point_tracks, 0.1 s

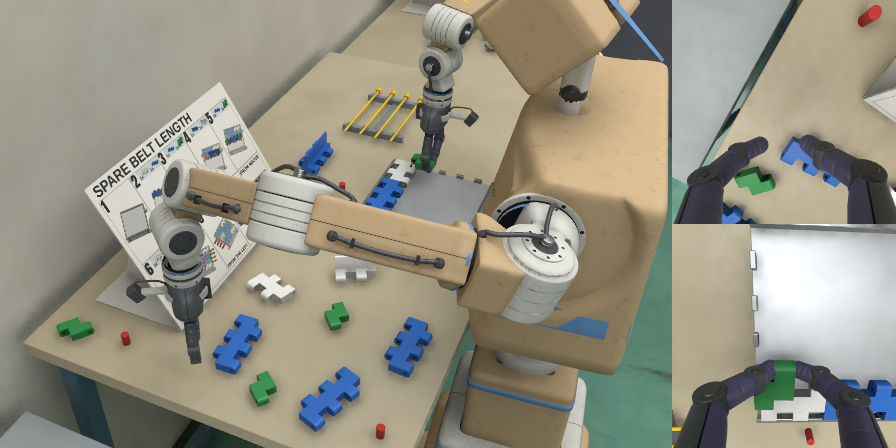R 202 -128 1601, -1 81 59, -43 53 -73, 9, tips 0 -12 144, 0 13 145. L -226 195 1206, 0 79 61, -19 -60 78, 29, tips 0 23 146, 0 -23 146. Base. Camera 1830, 0 -79 -61
0: (434.7, 112.6, 1.530)
1: (432.0, 159.8, 1.612)
2: (427.4, 166.2, 1.590)
3: (0.000, -0.012, 0.144)
4: (0.000, 0.013, 0.145)
10: (185.4, 288.8, 1.133)
11: (193.8, 333.0, 1.226)
12: (195.1, 355.3, 1.187)
13: (0.000, 0.023, 0.146)
14: (0.000, -0.023, 0.146)
base: (0.000, 0.000, 0.000)

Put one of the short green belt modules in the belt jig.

0: (434.9, 113.4, 1.532)
1: (431.5, 161.5, 1.609)
2: (428.4, 165.9, 1.595)
3: (0.000, 0.012, 0.131)
4: (0.000, -0.022, 0.122)
10: (185.5, 288.7, 1.133)
11: (193.9, 332.7, 1.226)
12: (195.2, 355.2, 1.187)
14: (0.000, -0.023, 0.147)
